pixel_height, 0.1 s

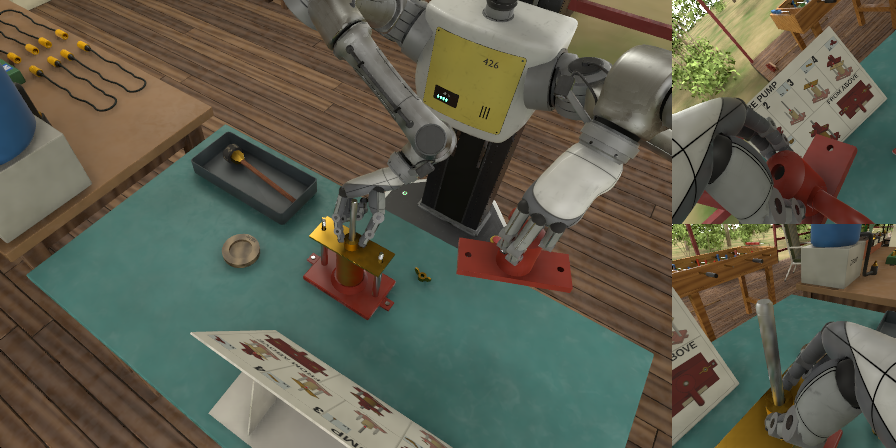R 38 719 526, -17 78 -60, -96 -1 26, 13, tips 15 31 134, 16 70 136, 7 49 68, -11 47 60. L 266 522 383, -1 100 0, 72 0 69, 43, tips 14 -21 134, 26 -80 136, 7 -80 136, -11 -47 60. Base. Camera 878, 1 79 61, 100 -1 0

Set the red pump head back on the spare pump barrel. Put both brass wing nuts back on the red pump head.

R351237157500500500501t500501500i500501500m500500500r500499500 L525235359500500500485t501464488i498519495m500516495r500501500 B500500500
